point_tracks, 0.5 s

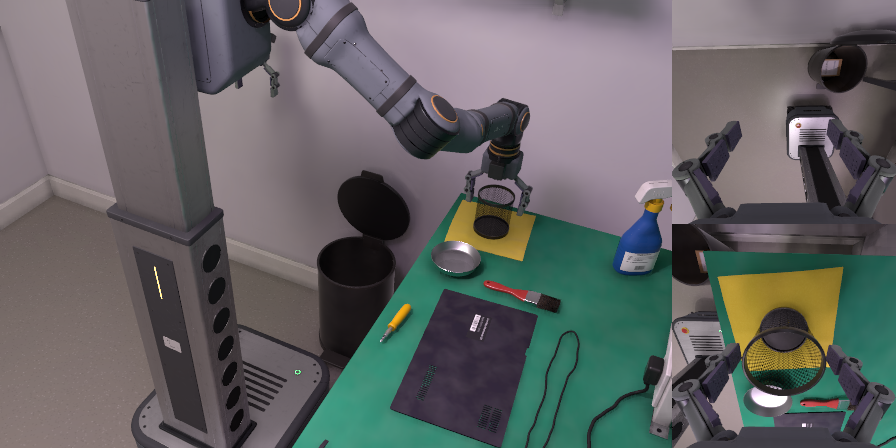R 360 -40 1505, 1 79 61, 88 28 -38, 106. L -224 -373 1872, 0 79 61, 88 28 -37, 106. Camera 1706, -1 -79 -61
0: (501.1, 160.6, 1.432)
1: (467.0, 198.3, 1.528)
2: (520.8, 213.2, 1.481)
10: (252.3, 50.3, 1.799)
11: (274.7, 95.5, 1.848)
12: (237.2, 86.2, 1.896)

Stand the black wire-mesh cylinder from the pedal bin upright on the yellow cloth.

0: (504.2, 145.2, 1.408)
1: (469.3, 184.4, 1.505)
2: (524.1, 199.1, 1.458)
10: (252.2, 50.3, 1.799)
11: (274.6, 95.4, 1.848)
12: (237.2, 86.2, 1.896)
